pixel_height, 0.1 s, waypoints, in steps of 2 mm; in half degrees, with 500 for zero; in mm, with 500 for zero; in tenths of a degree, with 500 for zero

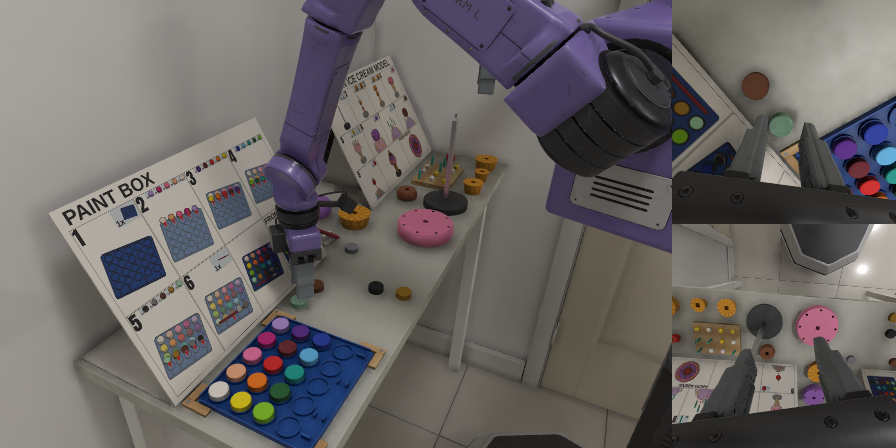R 290 246 970, 0 100 0, -23 0 -97, 60. L -60 509 678, 1 100 -1, 29 -1 -96, 34. Base. Camera 1335, 0 50 87, 100 0 0

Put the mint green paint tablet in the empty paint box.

R485082544500502499500 L301286409501500501500 B501500500
